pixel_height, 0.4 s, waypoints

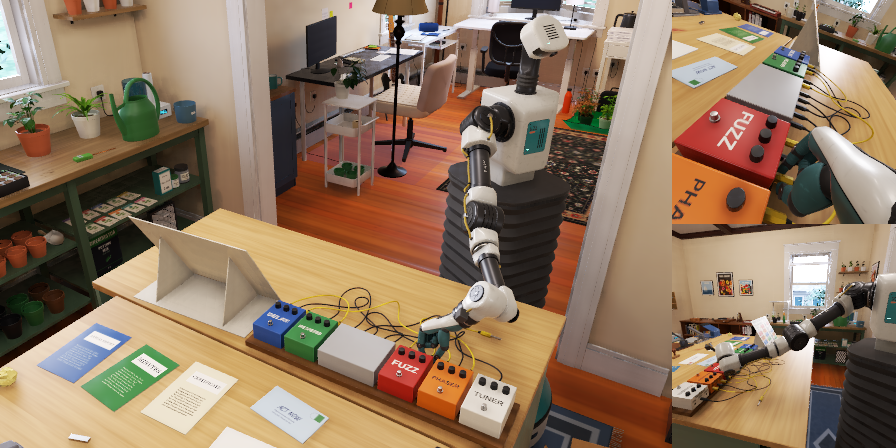R 236 1004 1118, -16 94 -30, -83 3 56, 0, tips 9 36 123, 16 58 125, 7 45 63, -10 43 56, -22 42 51. Base. Camera 1051, 0 48 88, 100 0 0

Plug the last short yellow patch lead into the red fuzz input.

R428358046499499501501t506506498i501491497m500499500r500500500l501499500 B500500500
